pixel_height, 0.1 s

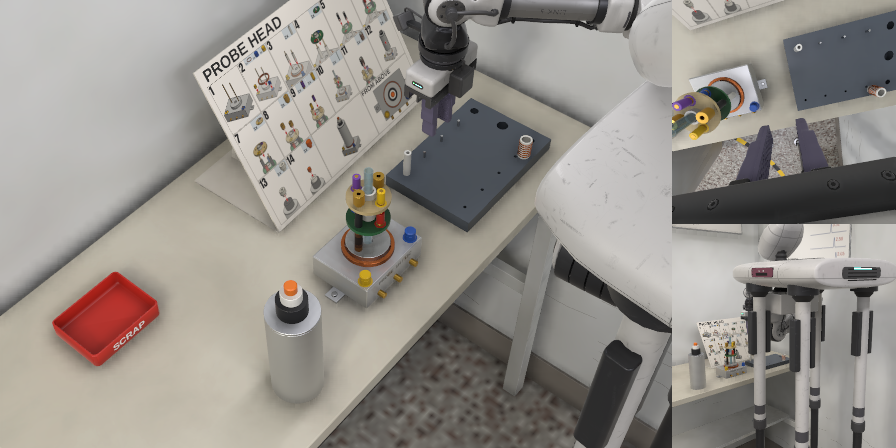R 135 1025 1089, 0 100 0, 64 -1 77, 28. Base. Camera 1258, -1 76 65, 100 1 0

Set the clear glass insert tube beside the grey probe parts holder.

R411129244499500500500
